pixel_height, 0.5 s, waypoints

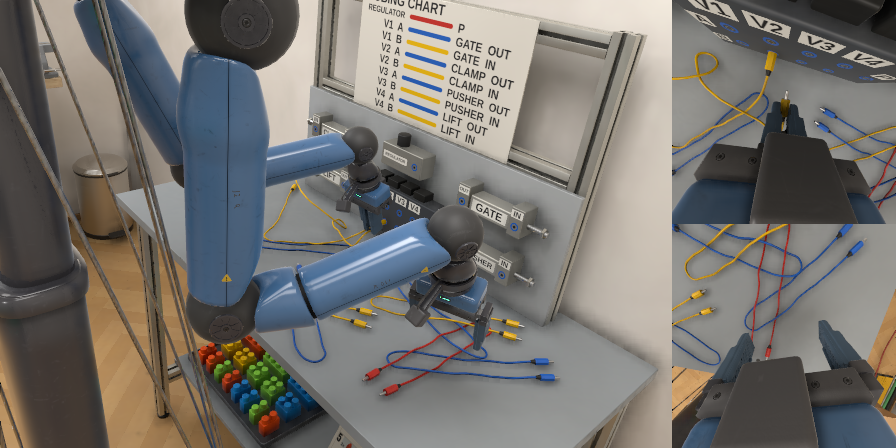R 226 573 734, 17 94 30, 86 0 -50, 94. L 131 613 1138, 23 94 25, 71 1 -70, 12. Base. Camera 702, 4 48 88, 100 -8 0

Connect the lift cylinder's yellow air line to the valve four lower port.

R447326130 L395237071500512499489 B500500500
